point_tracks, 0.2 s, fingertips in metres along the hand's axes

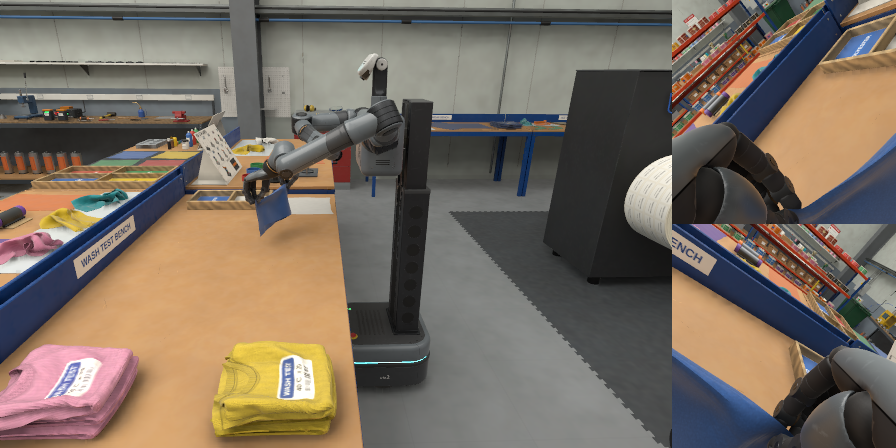R -195 -155 1660, -20 89 40, -93 -30 21, 0, tips 18 44 121, 24 58 125, 6 58 125, -13 51 121. L -282 -87 1478, -14 91 40, 90 28 -33, 0, tips 17 -45 120, 24 -57 124, 6 -55 123, -13 -52 121. Base. Camera 606, 1 -94 -35
0: (291.2, 155.9, 1.612)
1: (288.7, 185.2, 1.658)
2: (284.2, 183.8, 1.662)
3 thumb: (0.018, 0.044, 0.121)
4 index: (0.024, 0.058, 0.125)
5 middle: (0.006, 0.058, 0.125)
6 ring: (-0.013, 0.051, 0.121)
10: (258.4, 166.5, 1.430)
11: (258.7, 199.5, 1.474)
12: (254.0, 198.0, 1.481)
13 thumb: (0.017, -0.045, 0.120)
14 index: (0.024, -0.057, 0.124)
15 middle: (0.006, -0.055, 0.123)
16 ring: (-0.013, -0.052, 0.121)
base: (0.000, 0.000, 0.000)

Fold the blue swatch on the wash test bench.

0: (291.2, 155.9, 1.612)
1: (288.7, 185.2, 1.658)
2: (284.2, 183.7, 1.662)
3 thumb: (0.021, 0.069, 0.108)
4 index: (0.023, 0.039, 0.117)
5 middle: (0.006, 0.047, 0.119)
13 thumb: (0.021, -0.068, 0.108)
14 index: (0.023, -0.040, 0.117)
15 middle: (0.006, -0.050, 0.120)
